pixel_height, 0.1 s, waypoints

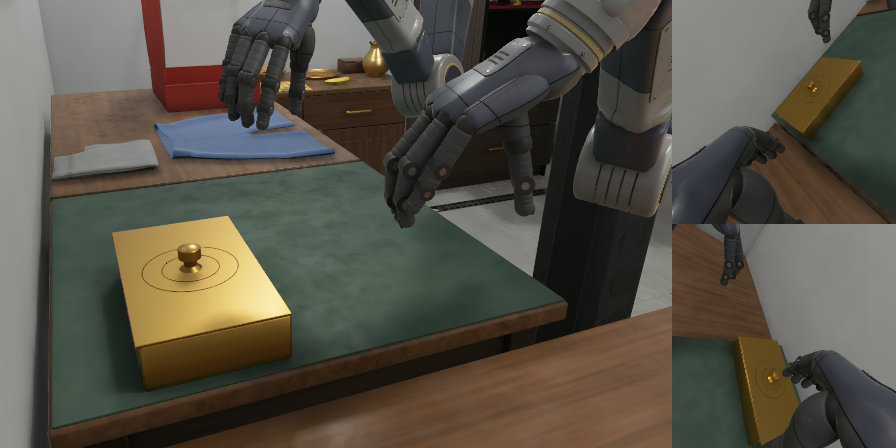R -64 164 684, -12 99 -5, -33 -9 -94, 90, tips 14 -6 125, 21 99 126, 4 99 125, -13 100 122, -28 98 106. L 110 188 470, 0 100 0, 100 0 8, 91, tips 14 7 125, 21 -100 125, 4 -100 125, -13 -100 122, -28 -100 105. Base. Camera 359, 1 41 91, 100 -1 0

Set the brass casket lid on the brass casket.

R292099199500507500506t501497499i500503500m500503500r500503500l501503498 L476190178500500500504t501502500i500499500m500498500r500498499l500498499 B500501500
